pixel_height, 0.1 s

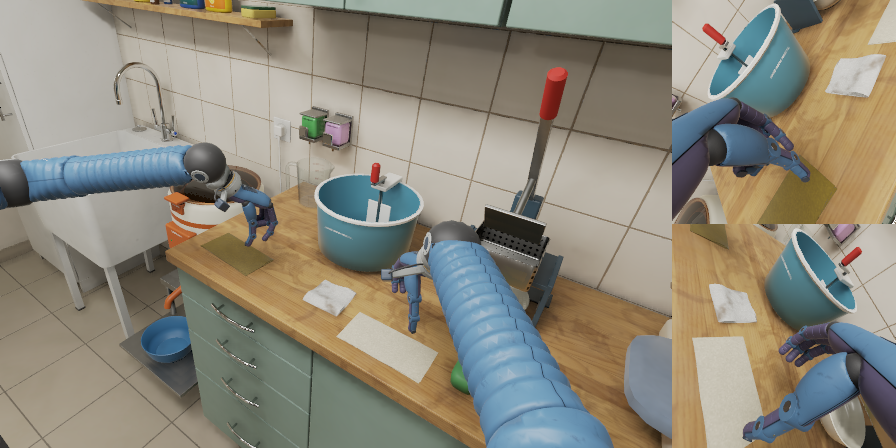R 177 551 607, 0 100 0, -10 0 100, 97, tips 15 -15 142, 23 98 143, 6 96 142, -10 97 137. L -165 556 830, 0 100 0, -86 0 -50, 13, tips 16 -21 144, 15 -64 142, 6 -34 80, -9 -32 71. Camera 669, 3 52 86, 100 -6 0

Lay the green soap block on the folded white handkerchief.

R418312113500482500495t500501500i500496500m500497500r500496500 L255237113500500500499t499502499i500500500m500500501r500501499
